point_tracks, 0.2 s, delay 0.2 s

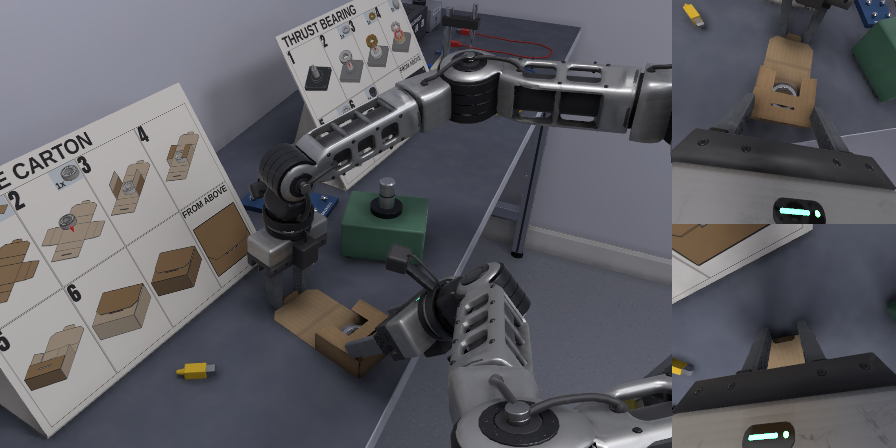R -72 99 979, -5 79 61, 68 -42 60, 38. L 54 139 864, -53 29 79, 67 -42 61, 78. Base. Camera 658, 0 -82 -57
0: (287.2, 226.1, 0.906)
1: (272.3, 299.7, 0.961)
2: (300.5, 280.9, 0.996)
10: (436.8, 312.7, 0.768)
11: (399.4, 310.7, 0.893)
12: (351.9, 349.7, 0.834)
base: (0.000, 0.000, 0.000)

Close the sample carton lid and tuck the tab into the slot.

0: (283.9, 221.1, 0.904)
1: (269.6, 295.5, 0.959)
2: (298.0, 276.8, 0.994)
10: (436.3, 316.4, 0.771)
11: (399.7, 315.1, 0.896)
12: (352.5, 354.4, 0.837)
